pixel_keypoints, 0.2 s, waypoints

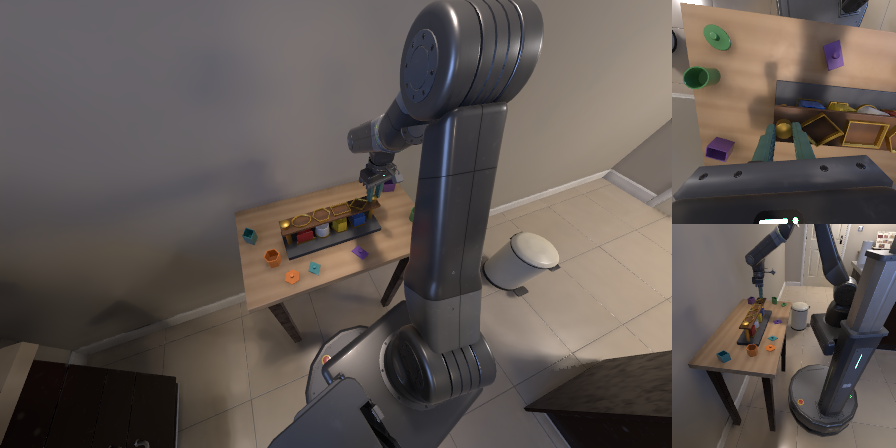R 131 -98 778, 0 61 79, -85 42 -33, 24. Base. Head 54 52. Camera 1519, 0 -61 -79

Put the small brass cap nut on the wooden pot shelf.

R542416502542452505529462498 B500500500
